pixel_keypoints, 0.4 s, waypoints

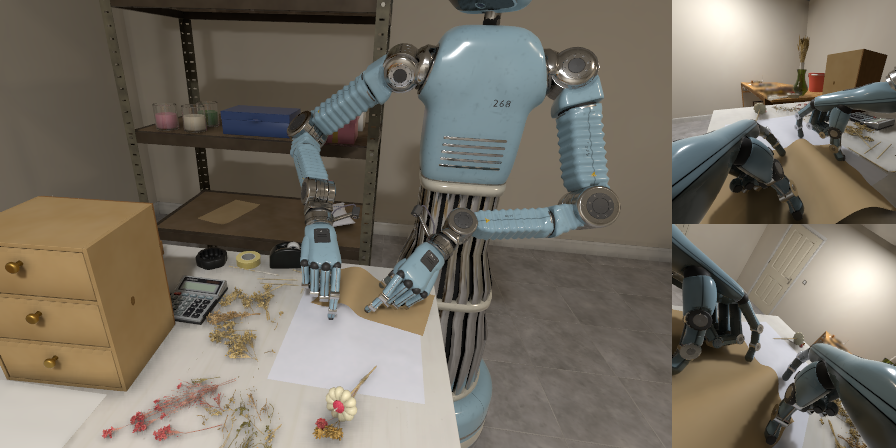R -15 159 785, -4 92 39, 11 39 -91, 48, tips 16 39 127, 16 138 127, 7 69 81, -9 63 72, -20 61 62. L 92 155 809, -62 56 55, 41 -36 84, 48, tips 16 -39 127, 16 -139 127, 7 -69 81, -9 -62 71, -21 -60 63. Camera 493, 3 -91 -42

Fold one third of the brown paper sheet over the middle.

R497536498494600494497625501t500500500i500499500m500500500r499500499l501500500 L581566504545596500537619507t498499499i499501500m500500500r500500500l501500499
